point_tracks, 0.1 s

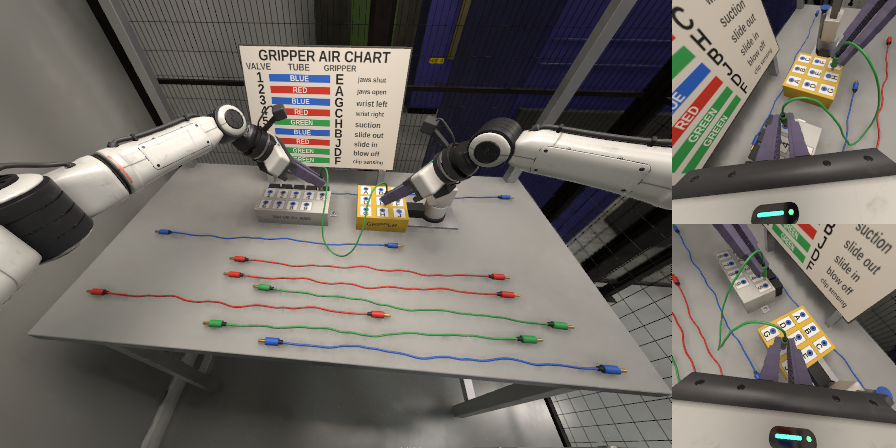R 133 -67 598, -44 23 87, 70 -52 49, 13. L -49 -117 647, 63 28 73, 42 66 -62, 13. Camera 1358, 0 -68 -73
0: (425.3, 177.3, 0.494)
1: (384.5, 199.3, 0.590)
2: (392.3, 193.2, 0.606)
10: (281.7, 158.2, 0.560)
11: (319.1, 182.9, 0.637)
12: (314.5, 176.3, 0.658)

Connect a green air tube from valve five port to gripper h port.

0: (422.7, 180.3, 0.500)
1: (384.0, 200.0, 0.599)
2: (388.8, 196.2, 0.609)
10: (282.7, 161.0, 0.568)
11: (318.8, 183.6, 0.648)
12: (315.9, 179.4, 0.661)
